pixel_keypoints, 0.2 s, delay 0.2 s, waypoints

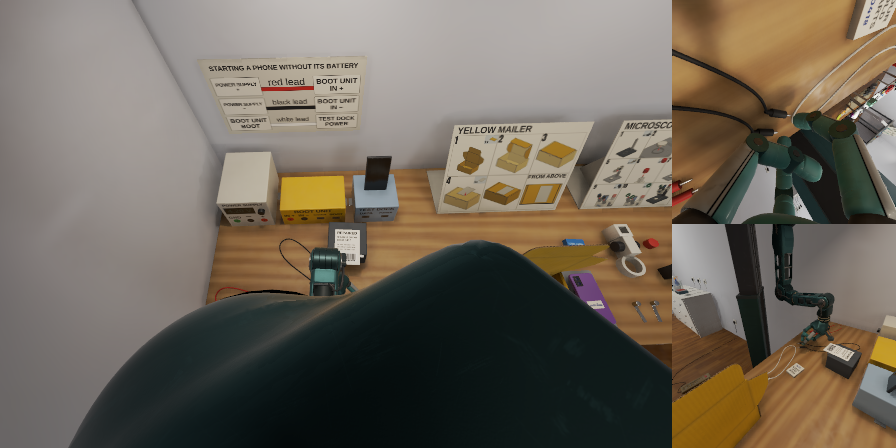R 30 244 796, 39 77 51, 53 26 -81, 32, tips 0 30 106, 18 11 152, -18 11 152. Base. Head -42 62. Camera 861, 0 -47 -88

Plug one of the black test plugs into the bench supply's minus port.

R497595524504624533516642530t500500500i499500500m500500500 B500500500 E501500
